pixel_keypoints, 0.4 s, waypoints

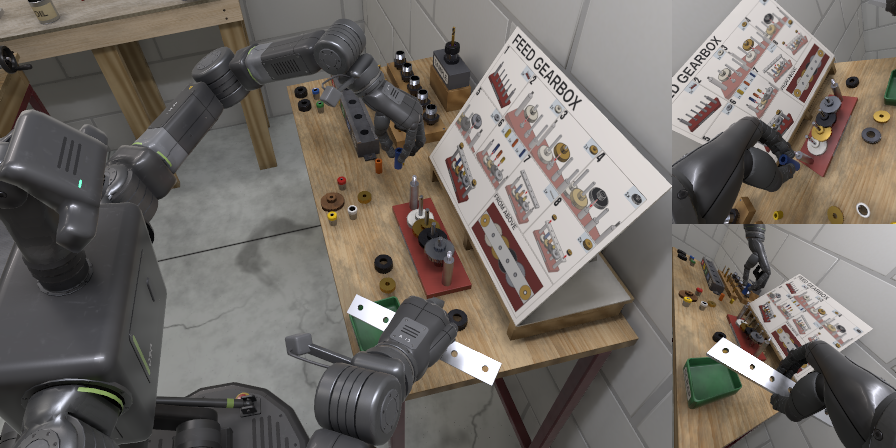R 118 158 709, 30 37 88, 47 -86 20, 26, tips 15 25 124, 24 67 126, 6 67 125, -10 43 56, -22 42 51. L 118 -133 940, 10 66 74, -93 -20 30, 6, tips 15 -35 124, 24 -54 126, 6 -57 125, -10 -42 56, -22 -42 51. Base. Camera 782, -10 -66 -74

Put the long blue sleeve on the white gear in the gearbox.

R568641500578680502587650498t503525492i498488497m500490497r500500500l500500500 L584341466576419469588422470t501490497i498507498m500505498r500500500l501501501 B500500500
